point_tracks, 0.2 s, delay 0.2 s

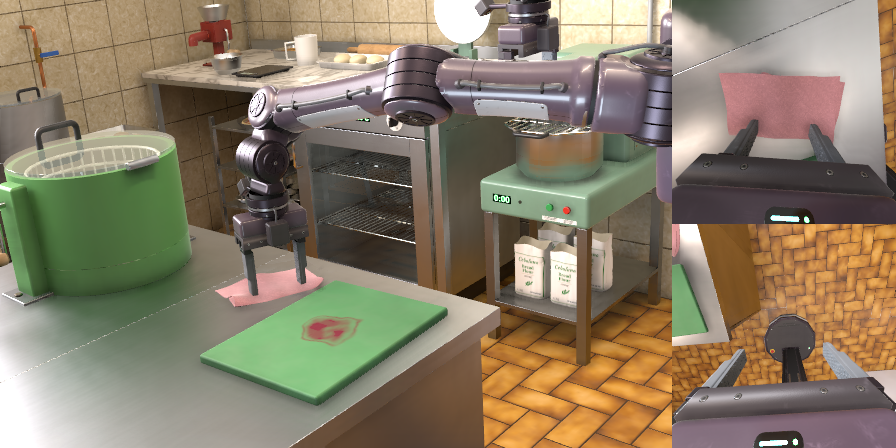R 316 -207 1396, 9 94 33, 68 -30 67, 110. L -96 94 1406, 9 94 33, 92 -20 34, 72. Camera 1443, -9 -94 -33
0: (527.7, 20.8, 1.357)
1: (507.4, 104.0, 1.353)
2: (549.2, 87.9, 1.440)
10: (268.1, 211.2, 1.366)
11: (302.5, 273.9, 1.422)
12: (249.6, 286.7, 1.390)

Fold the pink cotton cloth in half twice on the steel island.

0: (528.7, 20.3, 1.356)
1: (508.4, 103.5, 1.352)
2: (550.2, 87.5, 1.439)
10: (268.1, 189.5, 1.346)
11: (313.8, 251.5, 1.408)
12: (238.1, 269.3, 1.363)
